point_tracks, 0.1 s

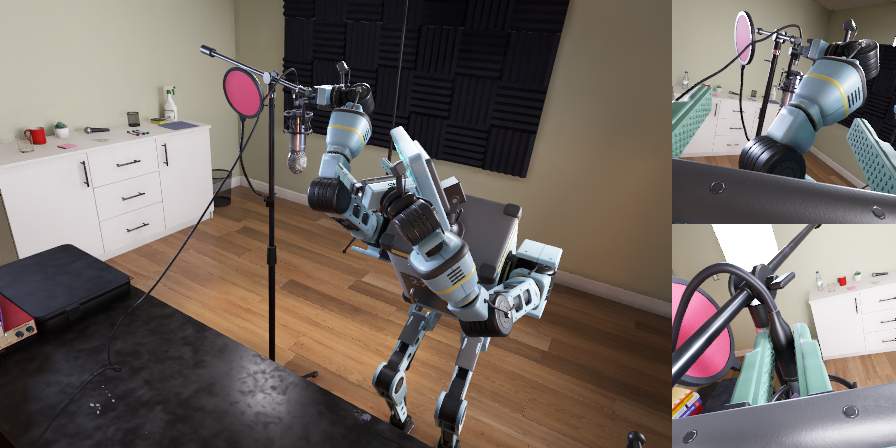R -116 -410 1361, -91 -23 34, 40 -31 86, 17. L 63 -129 1003, -46 -61 65, 87 -17 46, 110. Camera 855, 6 -91 -41
0: (332.7, 94.9, 1.320)
1: (294.3, 90.0, 1.345)
2: (300.0, 89.3, 1.377)
10: (391.4, 196.5, 0.925)
11: (386.2, 163.2, 1.033)
12: (337.8, 169.3, 0.973)

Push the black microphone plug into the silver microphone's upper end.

0: (332.8, 94.8, 1.320)
1: (295.0, 89.8, 1.349)
2: (299.5, 89.3, 1.374)
10: (391.5, 196.4, 0.925)
11: (386.2, 163.1, 1.033)
12: (337.8, 169.3, 0.973)
